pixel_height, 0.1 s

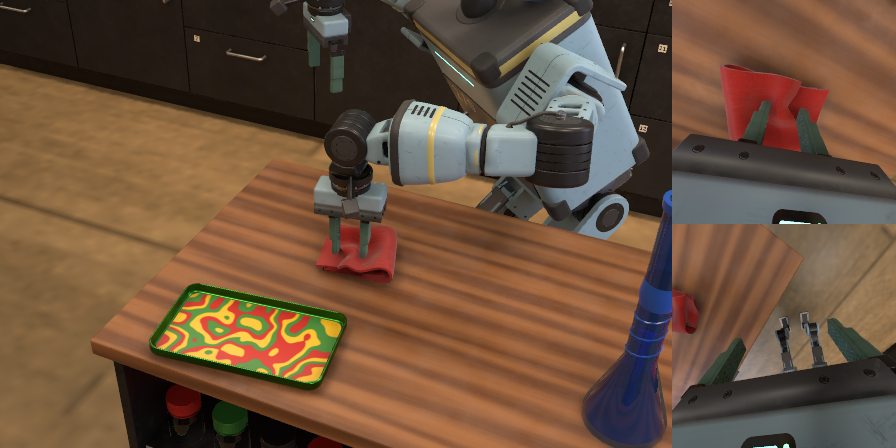R -13 686 1473, 0 100 0, -35 0 94, 110. L 32 856 1154, 1 100 -1, -97 1 24, 36. Camera 891, 1 57 82, 100 -1 0

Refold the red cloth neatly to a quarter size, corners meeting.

R324071205 L349249029500500500499
